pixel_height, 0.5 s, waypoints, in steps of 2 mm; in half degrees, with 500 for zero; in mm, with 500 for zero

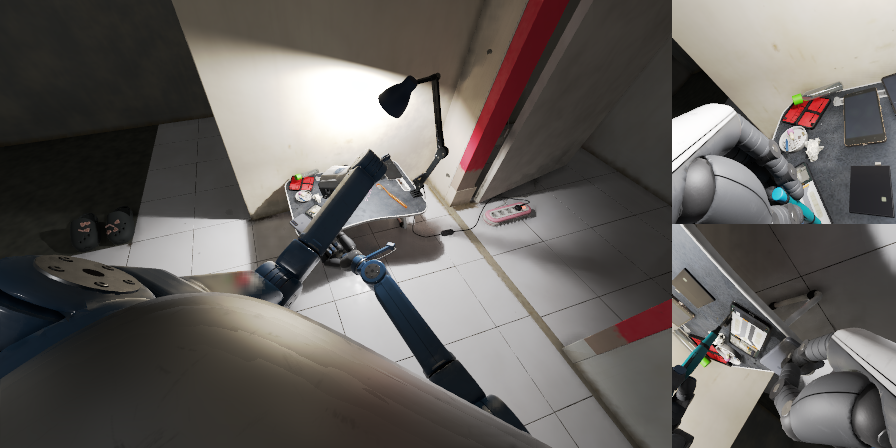R -45 751 625, -62 -38 69, -25 93 28, 0, tips 46 111 135, 41 156 173, 7 57 91, -14 54 83, -31 53 78. L 13 732 751, 0 100 9, 78 5 -62, 2, tips 22 -56 176, 34 -79 177, 9 -80 177, -14 -61 79, -32 -60 72. Camera 1115, 0 76 65, 100 0 0

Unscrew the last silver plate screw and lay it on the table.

R323225182499500500500t500501500i500500500m500500500r500500500l500500500 L340197191499444502498t503488496i498507498m500505498r500500500l501500500
